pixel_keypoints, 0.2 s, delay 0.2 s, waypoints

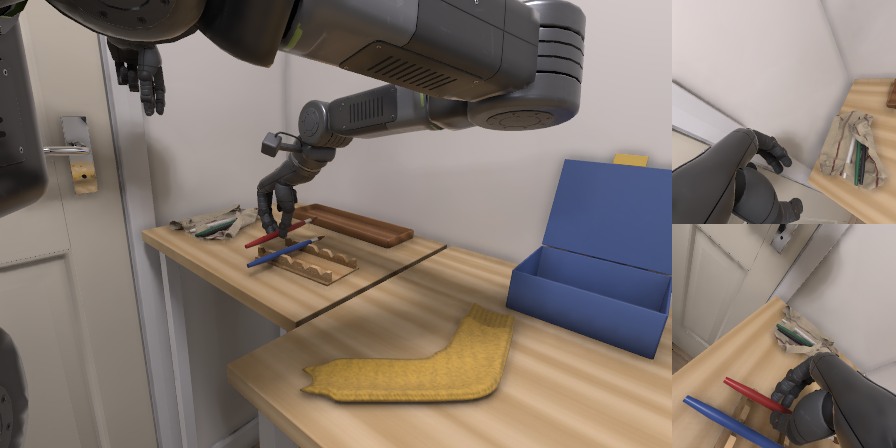R -109 10 699, -3 95 31, -77 -21 60, 7, tips 15 34 125, 24 55 126, 6 57 125, -10 41 58, -21 41 52. L -331 -211 673, -4 95 30, 26 30 -92, 38, tips 15 -20 125, 23 -74 126, 6 -73 126, -10 -40 66, -21 -39 60. Base. Camera 273, 3 -95 -30

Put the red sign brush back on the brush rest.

R440428510445523512438519506t502508498i499495498m500499499r499501499l501499501 L309215500313325496319324503t500501500i500500500m500499500r500500500l500500500 B500500500
